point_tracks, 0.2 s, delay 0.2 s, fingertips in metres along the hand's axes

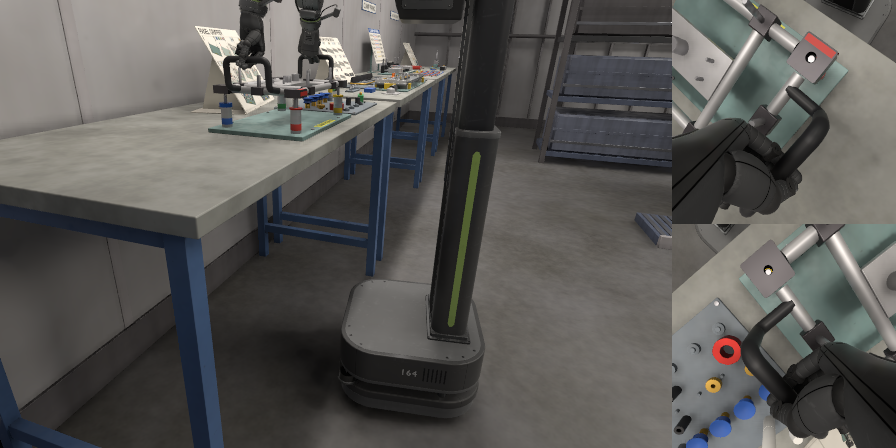R -66 -551 1404, 9 11 99, -20 98 -9, 0, tips 13 39 102, 20 43 104, 5 38 103, -9 36 47, -18 35 42. L -219 -372 984, -42 86 -29, -19 -40 -90, 0, tips 13 -38 102, 20 -42 105, 4 -36 101, -8 -36 47, -19 -36 43. Base. Camera 1071, 3 -92 -39
0: (309.8, 37.6, 1.285)
1: (315.8, 54.4, 1.405)
2: (314.5, 60.0, 1.403)
3 thumb: (0.013, 0.039, 0.102)
4 index: (0.020, 0.043, 0.104)
5 middle: (0.005, 0.038, 0.103)
6 ring: (-0.009, 0.036, 0.047)
7 little: (-0.018, 0.035, 0.042)
10: (264.9, 26.0, 1.019)
11: (239.3, 60.2, 0.975)
12: (242.7, 66.5, 0.993)
13 thumb: (0.013, -0.038, 0.102)
14 index: (0.020, -0.042, 0.105)
15 middle: (0.004, -0.036, 0.101)
16 ring: (-0.008, -0.036, 0.047)
17 little: (-0.019, -0.036, 0.043)
base: (0.000, 0.000, 0.000)

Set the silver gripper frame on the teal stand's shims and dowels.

0: (310.0, 43.0, 1.289)
1: (315.9, 59.4, 1.409)
2: (314.6, 65.0, 1.407)
3 thumb: (0.012, 0.065, 0.086)
4 index: (0.014, 0.021, 0.092)
5 middle: (0.003, 0.023, 0.092)
6 ring: (-0.009, 0.035, 0.047)
7 little: (-0.018, 0.035, 0.043)
10: (266.1, 32.6, 1.026)
11: (240.7, 67.0, 0.982)
12: (244.0, 73.1, 1.000)
13 thumb: (0.013, -0.065, 0.086)
14 index: (0.012, -0.016, 0.088)
15 middle: (0.003, -0.026, 0.094)
17 little: (-0.018, -0.036, 0.043)
